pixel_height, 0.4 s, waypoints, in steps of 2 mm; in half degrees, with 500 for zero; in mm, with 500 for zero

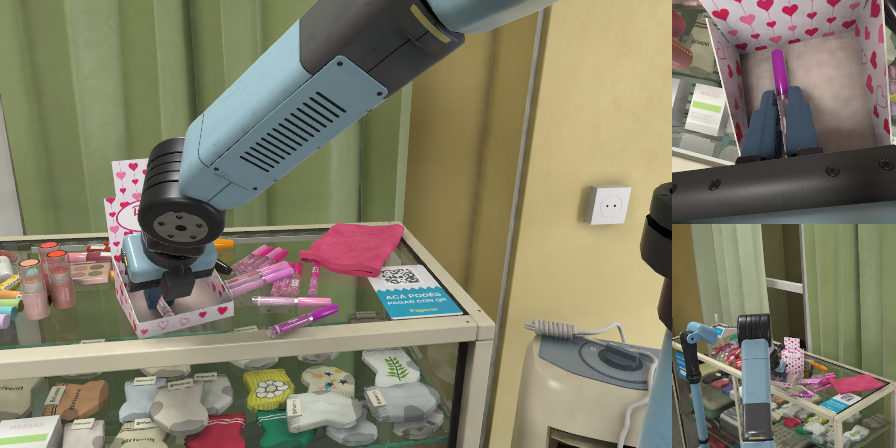R -218 320 637, -34 77 55, 85 0 53, 11. Camera 1324, 1 33 95, 100 -3 0

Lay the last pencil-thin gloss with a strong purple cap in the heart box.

R160294501500500500514
